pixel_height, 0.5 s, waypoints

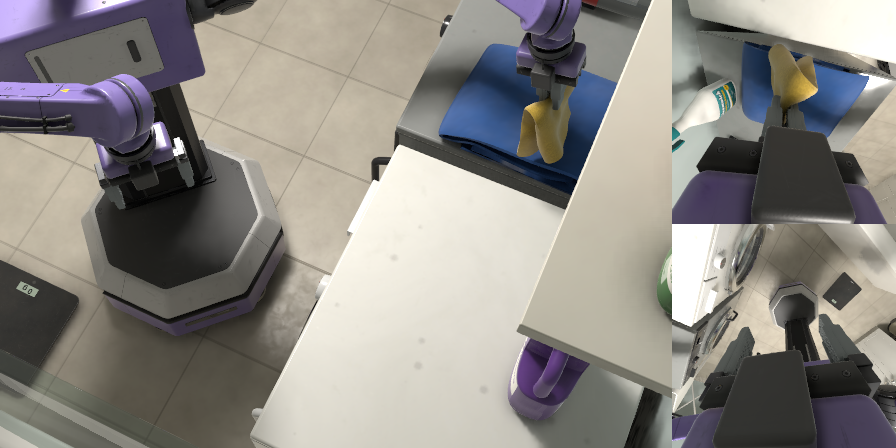R -305 1151 593, 0 100 0, -94 0 -33, 94. L 311 1238 789, 18 98 -9, -88 20 43, 11. Camera 1448, -3 91 42, 100 3 0

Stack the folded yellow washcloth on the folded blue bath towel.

R152185297500500500501 L579073203501499498495
